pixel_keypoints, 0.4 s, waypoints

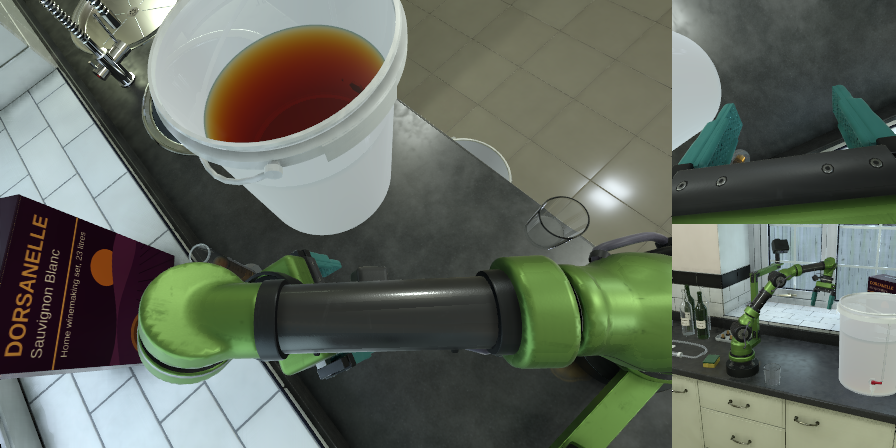R 10 100 400, 45 18 88, 39 84 -37, 94. Camera 702, -17 -33 -93

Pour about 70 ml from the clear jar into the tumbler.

R427656607452570578519650597
